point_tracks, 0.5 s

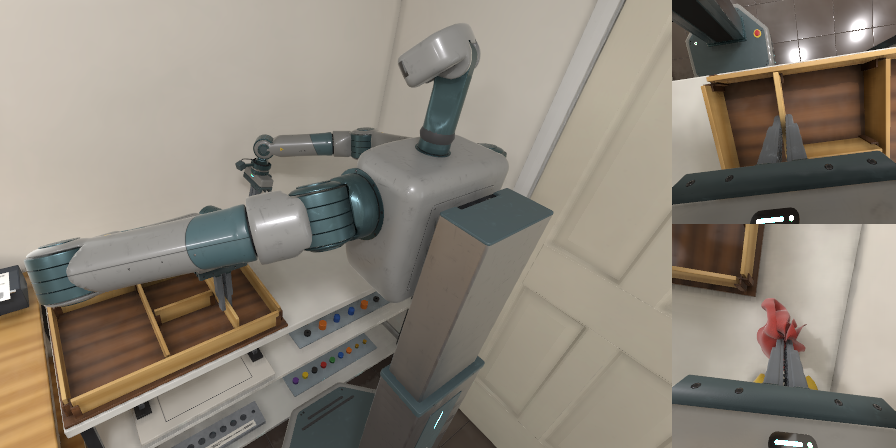R -313 -38 1348, -28 86 43, -59 -51 62, 3. L -308 223 1027, -4 88 47, -79 25 -55, 7. Base. Camera 855, 12 -82 -56
0: (256.0, 183.0, 1.296)
1: (251.1, 214.2, 1.341)
2: (248.3, 211.1, 1.355)
10: (220.3, 267.4, 0.971)
11: (219.9, 304.8, 1.020)
12: (229.2, 301.2, 1.035)
base: (0.000, 0.000, 0.000)

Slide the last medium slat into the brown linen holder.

0: (256.0, 183.0, 1.296)
1: (251.3, 214.3, 1.340)
2: (248.2, 210.9, 1.356)
10: (220.6, 273.3, 0.983)
11: (221.4, 309.4, 1.034)
12: (228.3, 306.7, 1.045)
